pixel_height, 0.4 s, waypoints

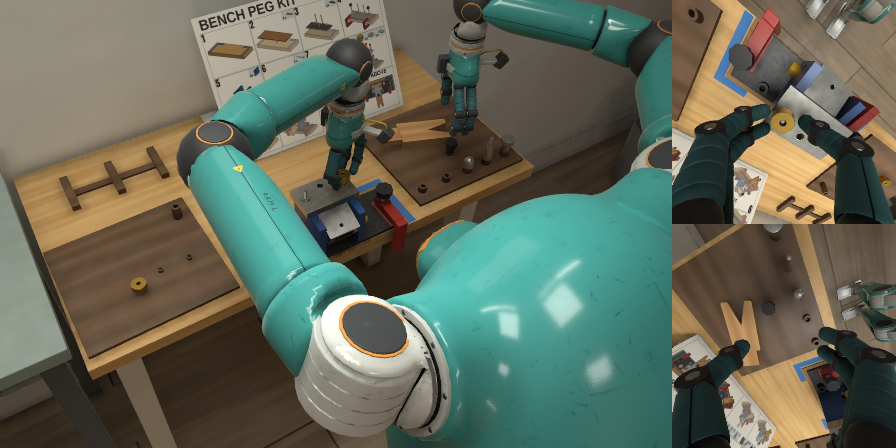R 249 792 979, 1 100 0, 17 0 -98, 76, tips 0 -47 146, 12 46 147, -12 46 147. L 36 806 820, 0 100 0, -42 0 -91, 30, tips 0 24 146, 12 -23 146, -12 -23 147. Base. Camera 934, 2 75 66, 100 -3 0

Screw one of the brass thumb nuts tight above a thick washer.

R451112142500500500501t500500500i500500500 L342173128500409499501t500500500i500499500m500501500
